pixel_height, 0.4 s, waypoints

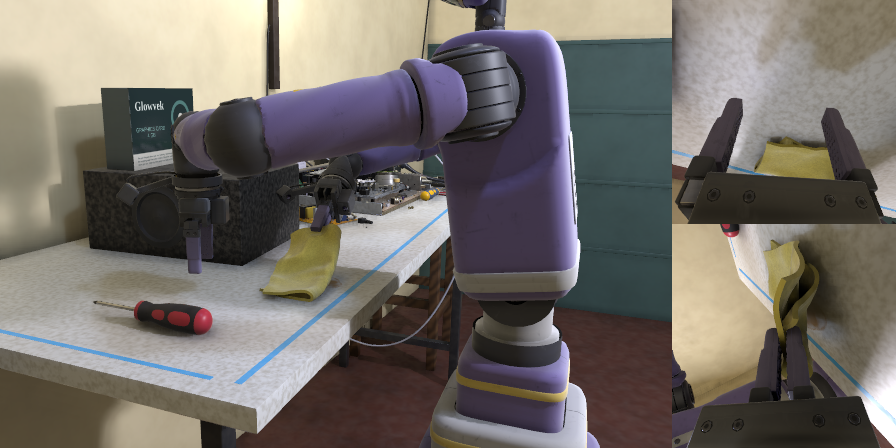R -29 226 961, -26 50 -83, 15 87 47, 5. L -195 239 828, 0 100 0, 1 0 100, 65. Camera 298, 0 22 98, 100 0 0

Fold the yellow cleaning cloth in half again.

R322238049495500501500
